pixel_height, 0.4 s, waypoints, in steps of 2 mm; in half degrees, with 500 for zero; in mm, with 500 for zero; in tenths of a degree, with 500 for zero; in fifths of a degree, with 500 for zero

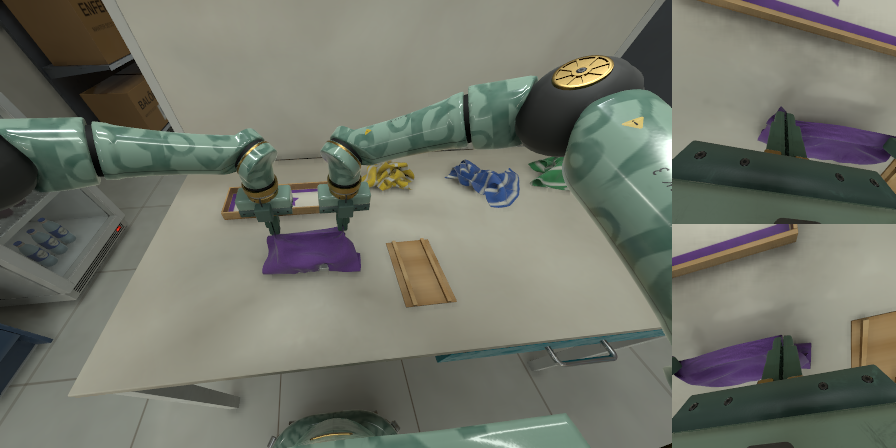R 17 434 377, 0 100 3, 100 0 10, 2. L -153 434 365, 0 100 2, 100 0 10, 2. Base. Head -6 49. Camera 1310, 0 75 66, 100 0 0

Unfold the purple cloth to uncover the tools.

R343223450505500500499 L271227450505500500499 B500500500
